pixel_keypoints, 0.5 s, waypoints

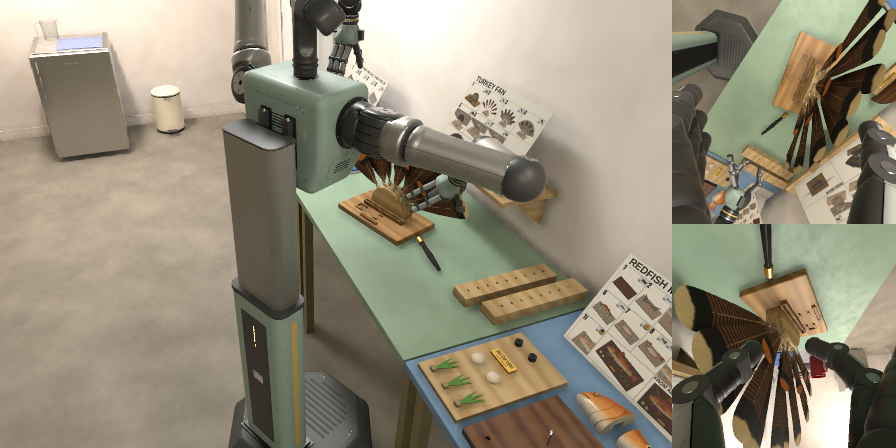R 321 -77 1684, -19 37 91, -95 18 -27, 36, tips 0 -28 145, 23 99 132, 0 26 147, -23 102 129. L 40 -509 1767, -1 84 54, 57 -44 70, 126, tips 0 76 145, 23 -74 147, 0 -74 147, -23 -74 147. Base. Camera 1120, 1 -84 -54

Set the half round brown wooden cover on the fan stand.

R616437500608460499594463500t500501500i500503497m500500500r500499501 L512212500 B508549449
